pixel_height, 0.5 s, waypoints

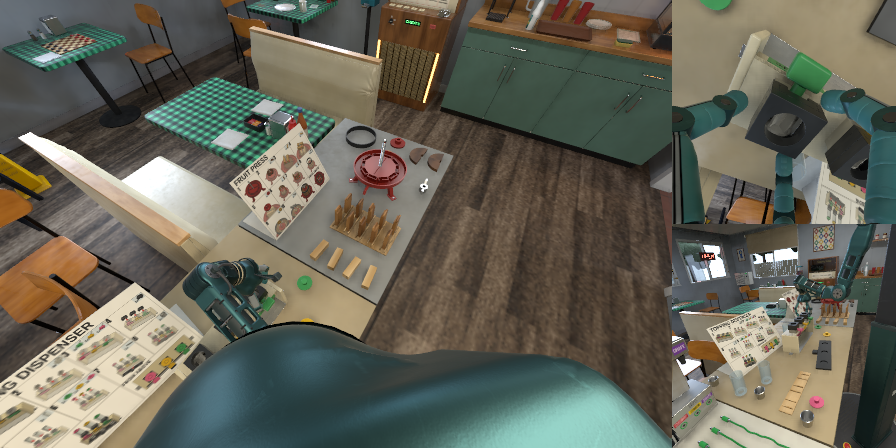R -247 753 275, 0 100 0, -52 -1 -86, 76, tips 0 -45 152, 40 23 152, -41 24 152. Base. Head -25 55. Camera 924, 0 82 57, 100 0 0

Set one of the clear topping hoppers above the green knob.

R252290186500498500500t500499500i501500500m500500500 B500500500
